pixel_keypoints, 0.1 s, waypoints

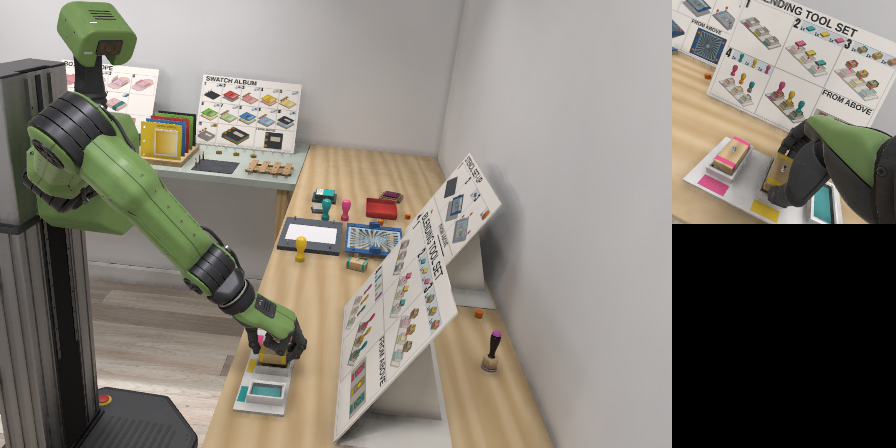R -112 230 1049, -6 80 59, 100 9 -2, 45, tips 15 15 124, 24 75 125, 6 75 126, -10 43 56. Base. Camera 675, 10 -92 -39

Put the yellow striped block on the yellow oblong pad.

R438614502425683501452688501t501518497i498491499m500491497r500499500 B500500500
